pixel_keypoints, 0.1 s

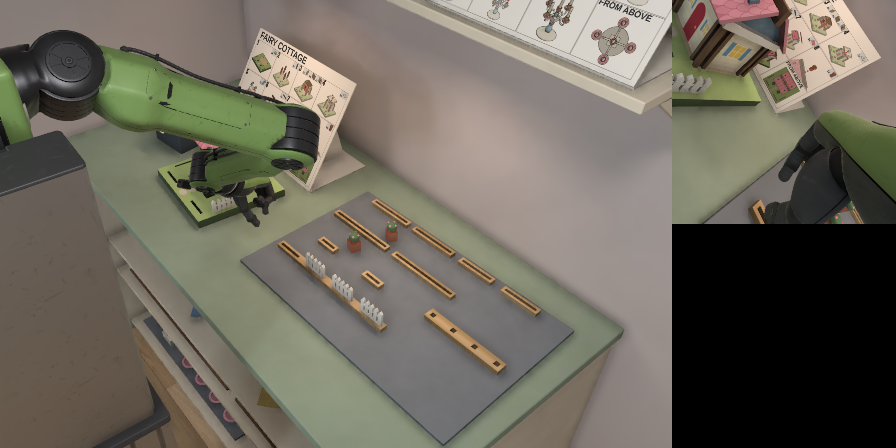R -168 -20 1472, 27 77 58, 40 -63 66, 14, tips 15 26 124, 16 67 125, 7 44 74, -10 40 66. Base. Camera 1859, 1 -77 -64

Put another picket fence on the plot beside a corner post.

R408421494422493495431479494t500500500i500500500r500500500 B500500500
